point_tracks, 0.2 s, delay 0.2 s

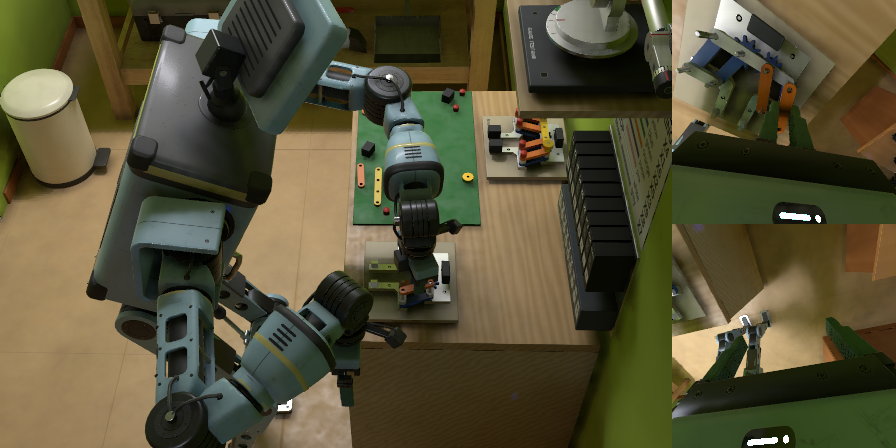R 23 252 1543, 5 64 76, -5 77 -64, 110. L 165 124 1825, 5 64 76, 28 72 -63, 15. Base. Camera 1563, -5 -64 -76
0: (345.1, 330.2, 1.452)
1: (349.7, 336.7, 1.585)
2: (346.4, 402.2, 1.502)
10: (416.9, 247.2, 1.733)
11: (418.7, 290.2, 1.814)
12: (412.9, 277.2, 1.836)
base: (0.000, 0.000, 0.000)

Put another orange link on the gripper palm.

10: (416.8, 249.7, 1.739)
11: (417.4, 289.8, 1.825)
12: (414.1, 282.3, 1.837)
